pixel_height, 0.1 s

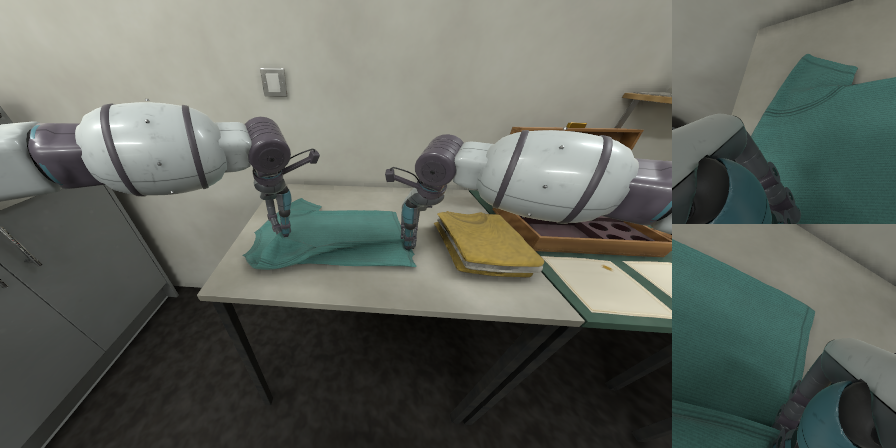R 204 408 494, -7 94 -34, 20 34 92, 0, tips 20 55 154, 29 69 156, 6 59 154. L -144 373 507, 14 96 -24, 47 -28 -84, 0, tips 20 -51 153, 29 -61 154, 5 -61 154. Base. Head 3 35. Camera 441, 0 58 82, 100 0 0

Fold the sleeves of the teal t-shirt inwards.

R407241033500500500501t505533485i500474489m501492495 L285229057498494499501t505467485i499522490m502510495
